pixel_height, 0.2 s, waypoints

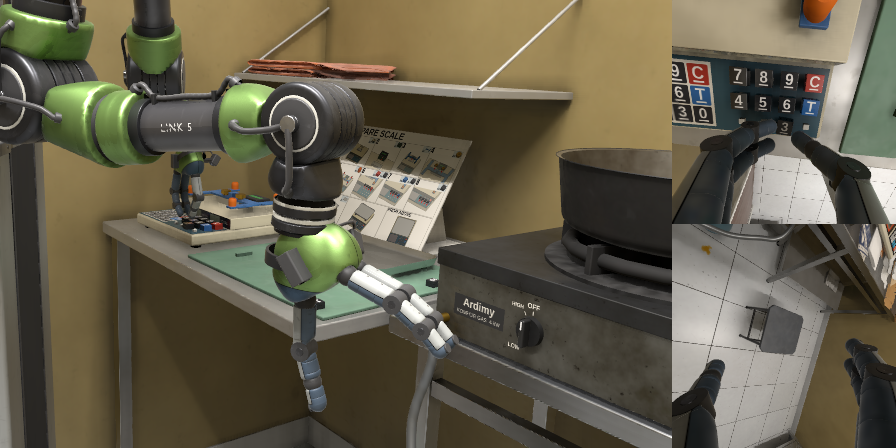R 48 273 625, 53 81 -25, 73 -59 -35, 126, tips 0 -75 146, 12 74 147, -12 74 147. L -325 343 1631, -1 100 1, 65 1 -76, 16, tips 0 17 146, 12 -16 147, -12 -17 147. Base. Camera 423, 1 21 98, 100 -5 0

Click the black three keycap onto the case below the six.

R373367150500500500500t500500500i500500500m500500500 L187213072499500499495t500496499i500503499m500503499 B500500500
